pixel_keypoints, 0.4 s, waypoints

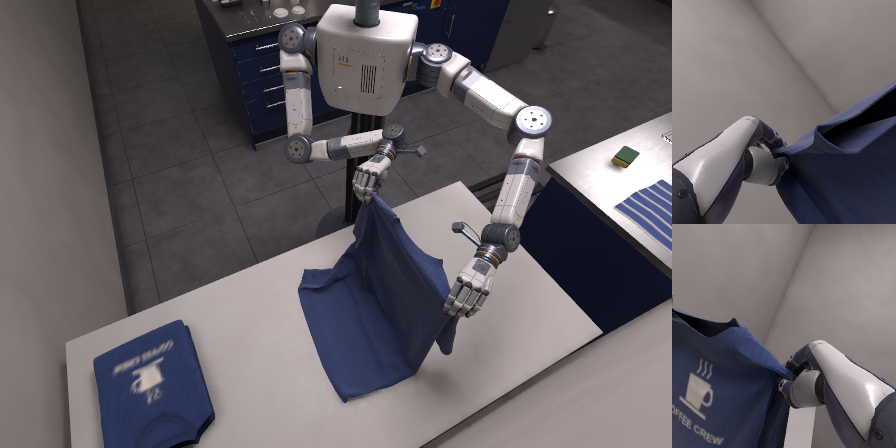R 101 -72 1076, -21 96 18, -53 4 -85, 0, tips 16 51 119, 19 61 126, 3 56 125, -12 52 122, -27 55 109. L 275 201 878, -43 87 25, 43 -4 90, 0, tips 14 -49 120, 19 -58 126, 4 -59 125, -12 -52 122, -27 -54 109. Base. Camera 1183, 0 -59 -81

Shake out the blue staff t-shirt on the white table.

R536407494t504522487i501478491m501492496 L631565493605626493604629493t505478488i500521491m501510495r500499500l500500500 B486514501
